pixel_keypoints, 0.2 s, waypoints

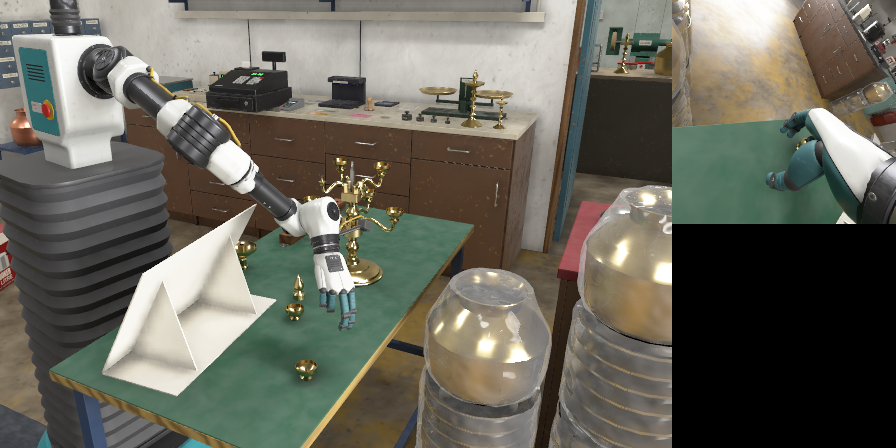R 5 198 1263, -7 91 40, 36 40 -84, 67, tips 15 6 124, 23 88 126, 6 88 125, -10 40 66, -22 39 59. Base. Camera 740, -1 -93 -37

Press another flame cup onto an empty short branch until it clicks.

R491581470485636476493673465t500500500i500500500m500500500r500500500l500500500 B500500500
